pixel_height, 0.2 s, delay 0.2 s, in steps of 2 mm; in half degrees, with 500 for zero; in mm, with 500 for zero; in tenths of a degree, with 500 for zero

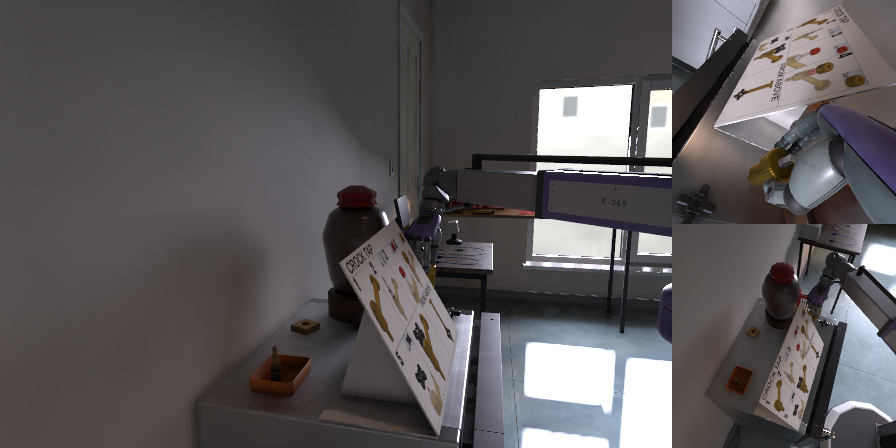R 220 308 1172, 0 100 0, -54 0 -84, 33, tips 15 22 123, 23 70 123, 6 70 123, -9 32 78, -18 32 70. Base. Camera 1324, 0 16 99, 100 2 0

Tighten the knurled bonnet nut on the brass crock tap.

R426266507499571499483t503520494i500494498m500492497r500499496l501499496 B500500500
